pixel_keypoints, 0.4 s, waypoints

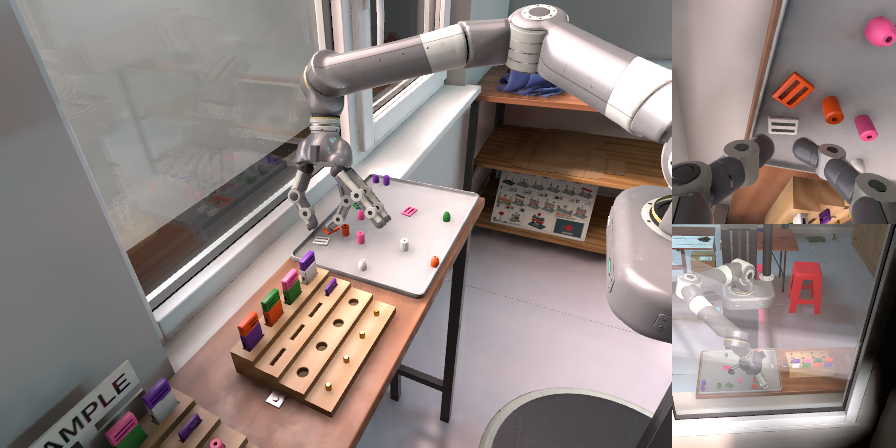R -29 -8 910, -4 98 19, 96 9 -27, 15, tips 0 -21 176, 30 124 157, 0 18 178, -30 125 157. Camera 552, -8 -82 -56

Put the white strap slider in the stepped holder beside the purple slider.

R489420510478505510496508508t500500500i500499501m500500500r500500500
